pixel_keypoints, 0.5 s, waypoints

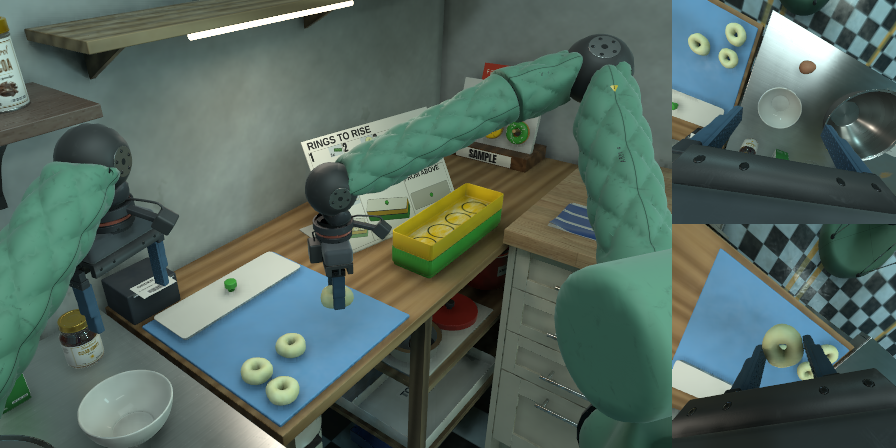R 1 125 1041, 4 88 48, 16 47 -87, 52. L -287 104 797, 4 88 48, -48 44 -76, 110. Base. Camera 759, -4 -88 -48

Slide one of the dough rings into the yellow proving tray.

R528477568525545561533572569 L276497501 B500500500
